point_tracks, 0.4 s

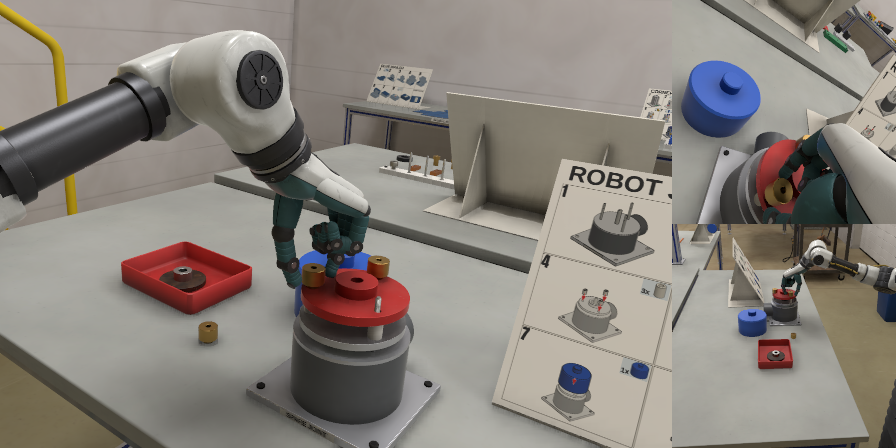R -25 48 570, -7 94 33, 78 -15 60, 18, tips 15 24 124, 15 71 126, 7 44 71, -10 39 63, -21 39 58. Base. Camera 387, 8 -94 -33
0: (319.1, 157.5, 0.530)
1: (296.8, 272.7, 0.558)
2: (326.1, 265.3, 0.581)
3: (0.015, 0.024, 0.124)
4: (0.015, 0.071, 0.126)
5: (0.007, 0.044, 0.071)
6: (-0.010, 0.039, 0.063)
7: (-0.021, 0.039, 0.058)
base: (0.000, 0.000, 0.000)

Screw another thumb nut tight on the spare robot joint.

0: (319.2, 157.1, 0.529)
1: (301.7, 274.8, 0.553)
2: (320.6, 262.9, 0.585)
3: (0.015, 0.023, 0.124)
4: (0.015, 0.070, 0.126)
5: (0.007, 0.044, 0.074)
6: (-0.010, 0.040, 0.065)
7: (-0.021, 0.039, 0.060)
